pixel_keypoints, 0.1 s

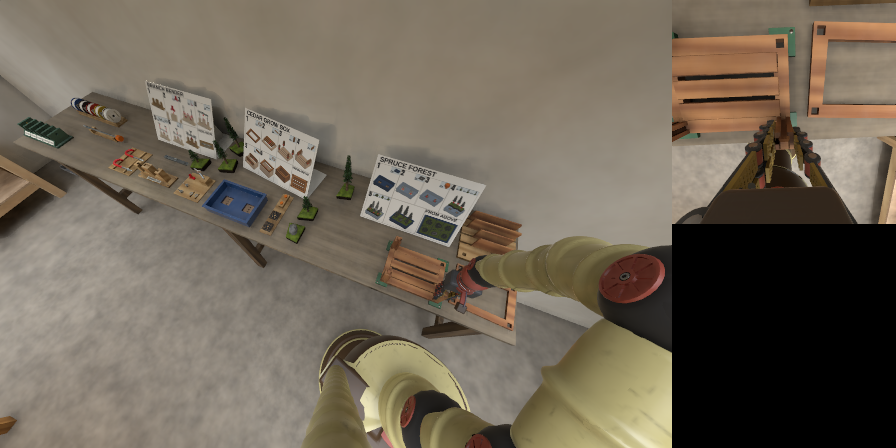R 391 258 818, 1 49 87, 92 33 -20, 25. Base. Camera 928, 0 -48 -88

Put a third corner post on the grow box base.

R620591501597599503614608499 B500500500
